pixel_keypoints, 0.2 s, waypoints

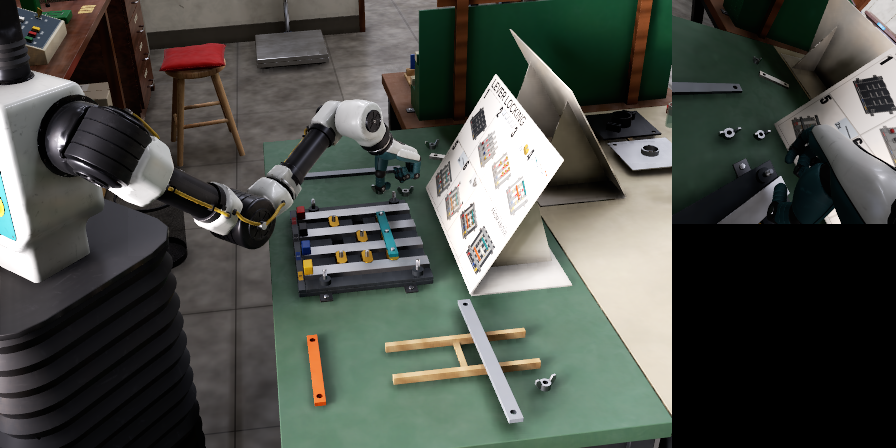R 128 -78 1714, 5 86 51, 77 -36 52, 16, tips 17 25 106, 17 68 107, 6 44 74, -10 40 66, -21 40 59. Base. Camera 877, -5 -86 -51

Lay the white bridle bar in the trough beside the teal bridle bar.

R557368500553447501563441499t500500500i501500500m500500499r500500500l500500500 B541528487
